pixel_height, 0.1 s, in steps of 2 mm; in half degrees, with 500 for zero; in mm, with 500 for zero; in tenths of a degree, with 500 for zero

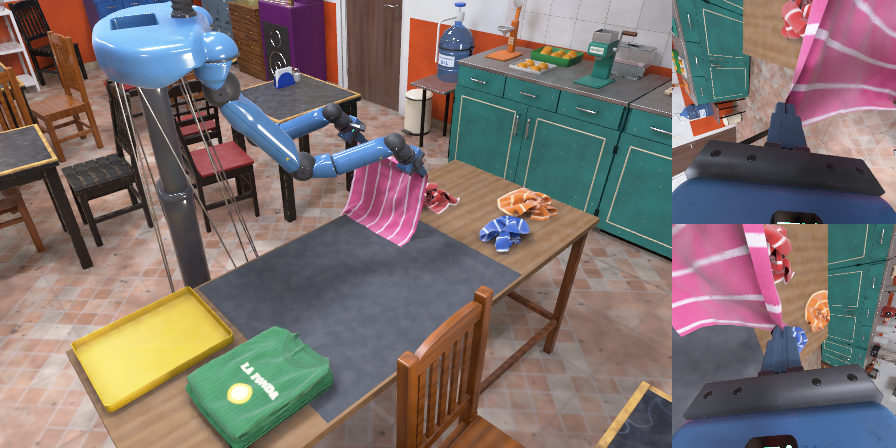R 288 899 1669, 52 73 45, 56 -68 46, 2. L 81 881 1913, 53 73 43, -56 68 -47, 2. Base. Camera 1981, -2 56 83, 100 3 0

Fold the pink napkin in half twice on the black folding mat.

R421171541499500499501 L362140549501499501498 B500500500
